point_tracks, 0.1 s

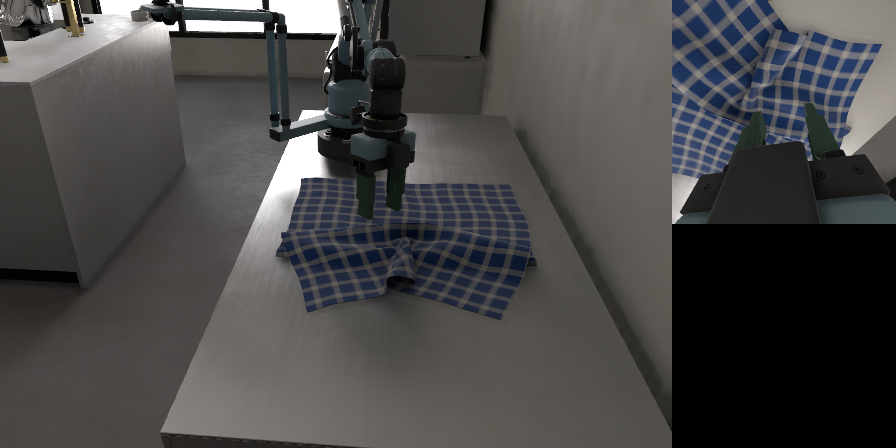R 73 -30 937, -2 90 43, -80 24 -55, 50. Camera 540, 0 -87 -49
0: (382.8, 134.2, 0.885)
1: (394.8, 200.2, 0.956)
2: (362.6, 209.8, 0.918)

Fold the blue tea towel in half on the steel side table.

0: (374.4, 137.5, 0.872)
1: (389.1, 206.3, 0.936)
2: (351.8, 213.2, 0.906)
